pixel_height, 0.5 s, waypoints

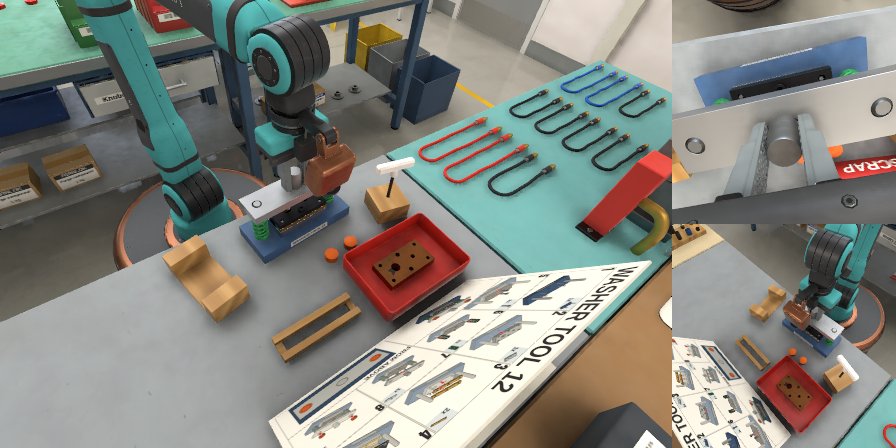R -49 448 465, -1 100 0, 77 0 63, 25. Camera 575, 5 77 63, 100 -6 0

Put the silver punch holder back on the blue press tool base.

R293181120500500500476
